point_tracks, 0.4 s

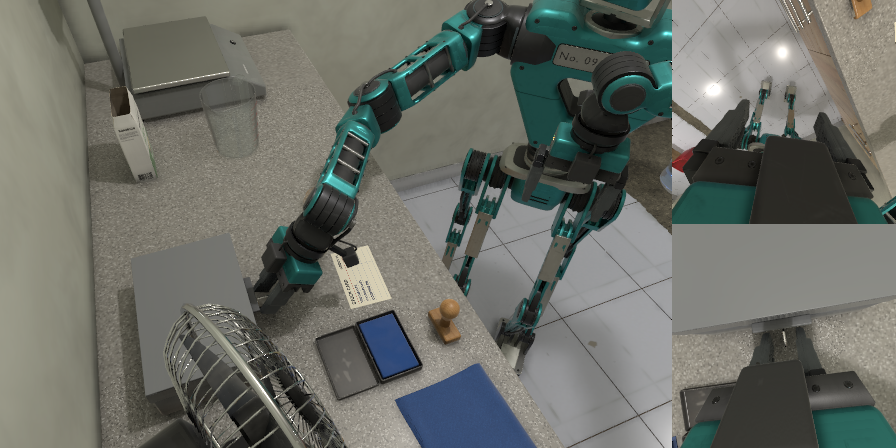R -116 122 795, -51 69 52, -36 -72 60, 34. L 357 -37 747, -1 67 75, -91 -31 27, 94. Camera 1626, 1 -67 -75
0: (299.5, 248.7, 0.732)
1: (270.3, 308.9, 0.779)
2: (261.7, 282.9, 0.811)
10: (592.3, 139.0, 0.657)
11: (524.2, 189.2, 0.762)
12: (599.4, 210.7, 0.731)

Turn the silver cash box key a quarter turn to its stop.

0: (317.9, 221.6, 0.703)
1: (291.6, 299.6, 0.733)
2: (272.4, 247.6, 0.797)
10: (592.5, 138.8, 0.657)
11: (524.3, 189.1, 0.762)
12: (599.5, 210.6, 0.731)
